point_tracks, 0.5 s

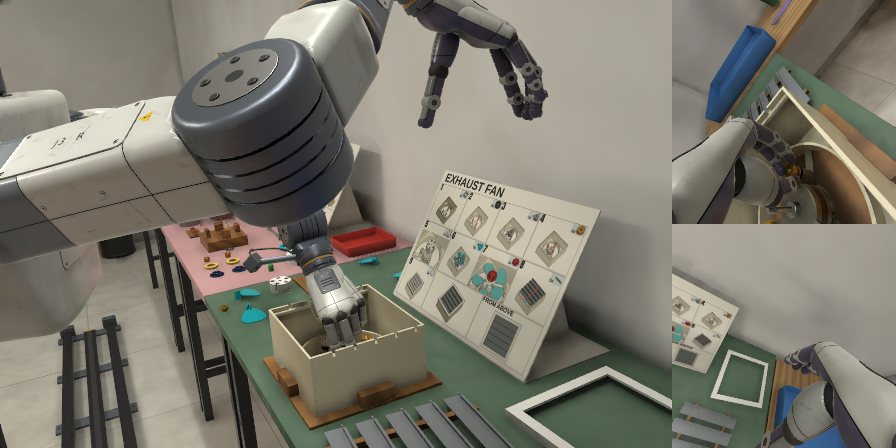R 161 -129 669, 8 95 29, 98 -13 14, 96, tips 15 -12 123, 21 106 124, 4 106 125, -13 107 122, -28 104 102. L 10 210 958, 27 91 30, -29 -23 93, 10, tips 18 -34 125, 25 -62 126, 5 -55 124, -10 -43 56, -22 -42 51. Base. Camera 1346, -8 -95 -29
0: (473.2, 0.7, 0.634)
1: (426.2, 116.6, 0.660)
2: (521.4, 106.5, 0.677)
3: (0.015, -0.012, 0.123)
4: (0.021, 0.106, 0.124)
5: (0.004, 0.106, 0.125)
6: (-0.013, 0.107, 0.122)
7: (-0.028, 0.104, 0.102)
10: (320.9, 286.2, 0.921)
11: (338.2, 346.4, 0.972)
12: (343.5, 354.1, 0.944)
13: (0.018, -0.034, 0.125)
14: (0.025, -0.062, 0.126)
15: (0.005, -0.055, 0.124)
16: (-0.010, -0.043, 0.056)
17: (-0.022, -0.042, 0.051)
base: (0.000, 0.000, 0.000)

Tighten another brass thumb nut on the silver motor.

0: (472.3, 0.8, 0.634)
1: (425.4, 116.7, 0.660)
2: (520.7, 106.5, 0.677)
10: (328.7, 285.9, 0.919)
11: (328.8, 349.1, 0.969)
12: (350.8, 354.0, 0.944)
13: (0.016, -0.027, 0.124)
14: (0.024, -0.066, 0.125)
15: (0.007, -0.068, 0.125)
16: (-0.010, -0.040, 0.062)
17: (-0.022, -0.040, 0.056)
